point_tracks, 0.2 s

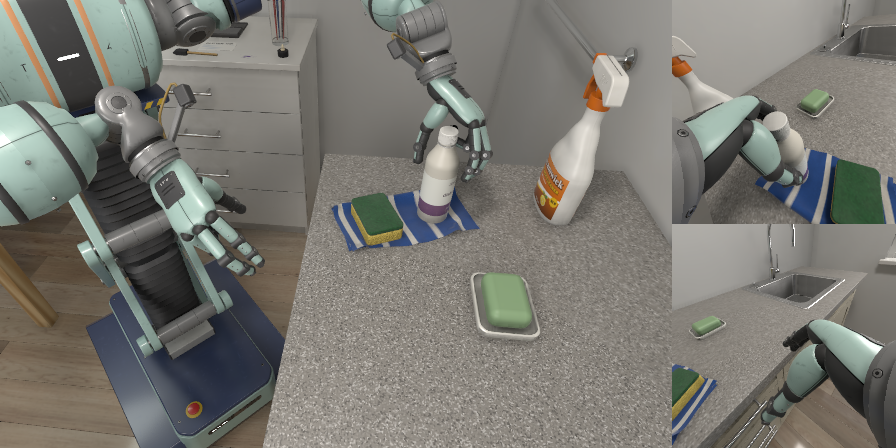R -128 15 601, 55 47 69, 29 66 -69, 96, tips 15 -12 123, 24 104 125, 6 106 125, -10 40 66. L 178 -98 701, -19 88 45, -84 -38 40, 71, tips 15 -4 125, 24 -90 126, 7 -89 125, -10 -40 64. Camera 531, 0 -72 -70
0: (175.5, 188.8, 0.518)
1: (238.6, 207.3, 0.641)
2: (250.7, 263.2, 0.561)
3: (0.015, -0.012, 0.123)
4: (0.024, 0.104, 0.125)
5: (0.006, 0.106, 0.125)
6: (-0.010, 0.040, 0.066)
10: (466.0, 89.8, 0.647)
11: (417.5, 154.9, 0.719)
12: (468.9, 172.7, 0.683)
13: (0.015, -0.004, 0.125)
14: (0.024, -0.090, 0.126)
15: (0.007, -0.089, 0.125)
16: (-0.010, -0.040, 0.064)

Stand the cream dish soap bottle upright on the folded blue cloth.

3: (0.015, -0.012, 0.124)
4: (0.024, 0.105, 0.124)
5: (0.006, 0.105, 0.125)
10: (466.7, 87.7, 0.646)
11: (416.9, 152.8, 0.718)
12: (470.7, 171.3, 0.681)
13: (0.015, -0.002, 0.125)
14: (0.024, -0.091, 0.125)
15: (0.007, -0.092, 0.125)
16: (-0.010, -0.040, 0.065)
